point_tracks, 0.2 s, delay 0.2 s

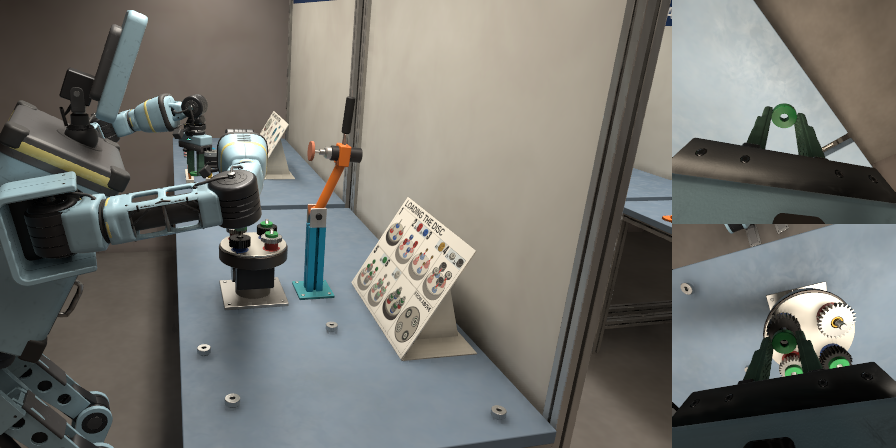R -247 -1 1502, -6 94 32, -27 -33 91, 33. L -455 -172 1903, -6 95 32, -79 -24 57, 32. Base. Camera 719, 6 -95 -32
0: (238.7, 177.0, 1.463)
1: (239.8, 225.9, 1.478)
2: (237.3, 219.2, 1.526)
10: (194.2, 133.2, 1.864)
11: (189.4, 168.4, 1.918)
12: (200.0, 171.5, 1.888)
base: (0.000, 0.000, 0.000)

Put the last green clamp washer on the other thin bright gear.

0: (238.2, 178.7, 1.464)
1: (238.5, 225.5, 1.493)
2: (237.5, 222.9, 1.511)
10: (194.2, 133.1, 1.864)
11: (192.6, 169.3, 1.909)
12: (196.7, 170.5, 1.897)
